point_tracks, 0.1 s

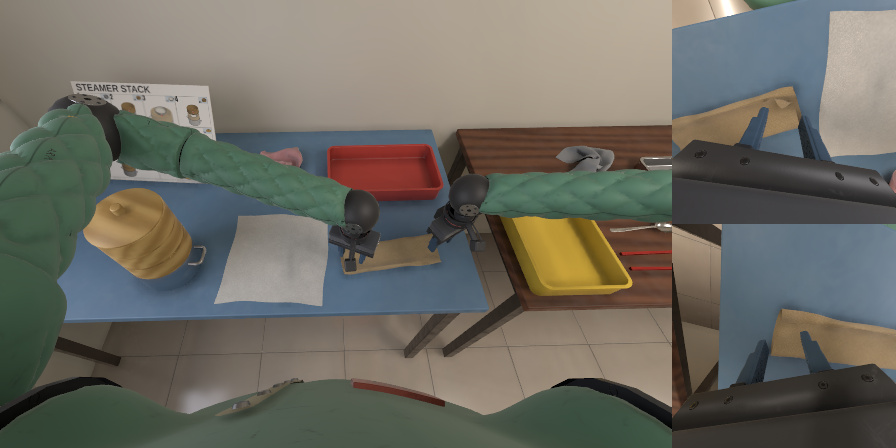R 279 49 799, -1 53 85, -85 44 -28, 45. L 42 81 774, -1 51 86, -93 -32 18, 43. Base. Head 0 55. Camera 753, 0 -57 -82
0: (455.0, 217.1, 0.697)
1: (448.2, 236.0, 0.808)
2: (429.8, 247.0, 0.790)
10: (353.9, 232.0, 0.670)
11: (339.7, 250.1, 0.779)
12: (362.5, 258.4, 0.768)
base: (0.000, 0.000, 0.000)
head: (0.002, 0.959)

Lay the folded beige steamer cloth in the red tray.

0: (454.3, 214.4, 0.705)
1: (447.9, 235.9, 0.813)
2: (427.6, 243.5, 0.798)
10: (351.6, 229.0, 0.678)
11: (338.3, 249.8, 0.784)
12: (361.4, 254.6, 0.776)
